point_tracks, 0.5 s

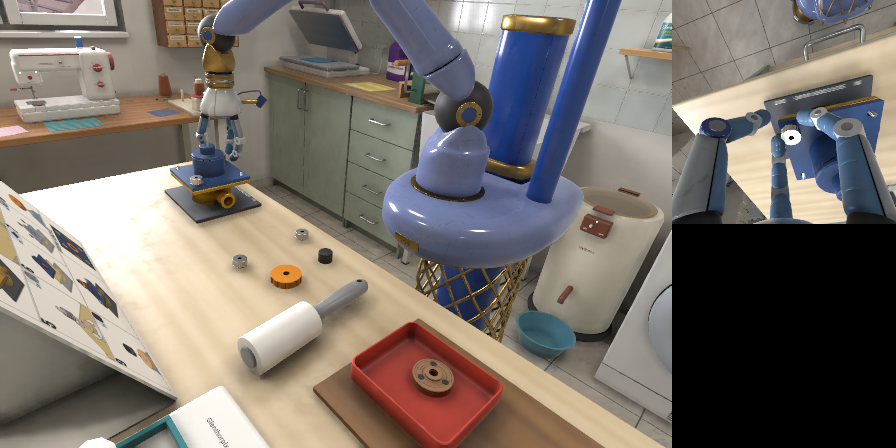R -260 -168 951, -6 88 48, -9 47 -88, 33, tips 0 -26 146, 22 13 147, -21 4 145. Base. Camera 410, 6 -88 -48
0: (220.4, 99.2, 0.894)
1: (227.7, 147.9, 0.974)
2: (220.3, 155.1, 0.928)
3: (0.000, -0.026, 0.146)
4: (0.022, 0.013, 0.147)
5: (-0.021, 0.004, 0.145)
base: (0.000, 0.000, 0.000)

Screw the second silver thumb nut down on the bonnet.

0: (215.4, 100.1, 0.882)
1: (220.1, 149.0, 0.963)
2: (219.0, 157.0, 0.916)
3: (0.000, -0.025, 0.146)
4: (0.023, 0.013, 0.147)
5: (-0.021, 0.014, 0.147)
